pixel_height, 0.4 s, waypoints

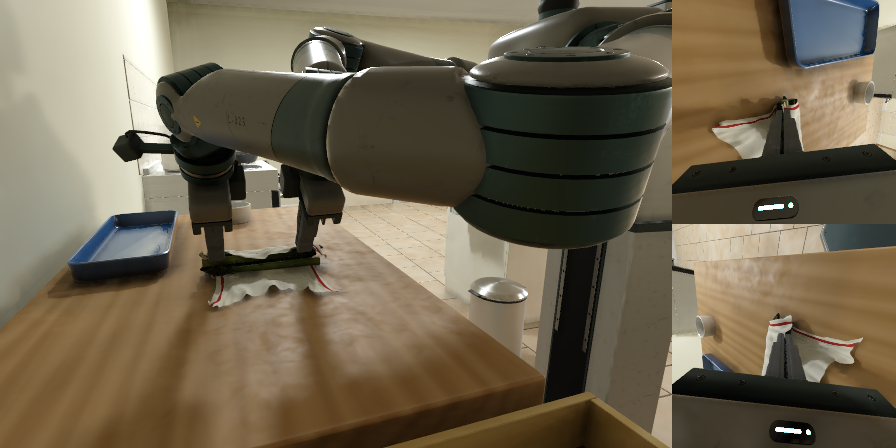R -55 185 620, -17 80 57, 25 59 -77, 2. L -189 185 586, -17 81 56, -24 -59 77, 2. Base. Camera 235, 0 24 97, 100 2 0

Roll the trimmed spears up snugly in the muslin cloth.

R304249037506500502499 L216256039506499502498 B500500500
